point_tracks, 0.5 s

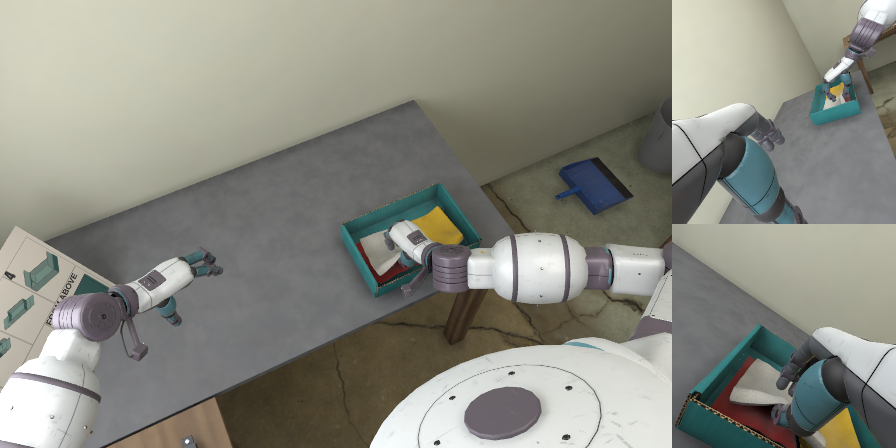R 157 70 1373, -7 32 95, -43 -87 26, 22, tips 21 37 153, 30 79 154, 6 79 154. L -294 144 1135, 19 32 93, -56 81 -16, 111, tips 21 8 153, 30 -124 155, 6 -123 155. Base. Camera 2007, -4 -52 -85
0: (406.8, 236.9, 1.259)
1: (401.3, 258.1, 1.368)
2: (393.7, 243.6, 1.378)
3: (0.021, 0.037, 0.153)
4: (0.030, 0.079, 0.154)
5: (0.006, 0.079, 0.154)
10: (166.2, 279.7, 1.023)
11: (174.4, 318.9, 1.124)
12: (212.5, 266.4, 1.145)
13: (0.021, 0.008, 0.153)
14: (0.030, -0.124, 0.155)
15: (0.006, -0.123, 0.155)
base: (0.000, 0.000, 0.000)

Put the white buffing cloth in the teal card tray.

0: (405.1, 233.7, 1.260)
1: (403.6, 261.5, 1.360)
2: (393.1, 242.3, 1.380)
3: (0.021, 0.029, 0.153)
4: (0.030, 0.086, 0.154)
5: (0.006, 0.086, 0.154)
10: (166.1, 279.8, 1.023)
11: (174.4, 319.0, 1.124)
12: (212.4, 266.5, 1.145)
13: (0.021, 0.007, 0.153)
14: (0.030, -0.123, 0.155)
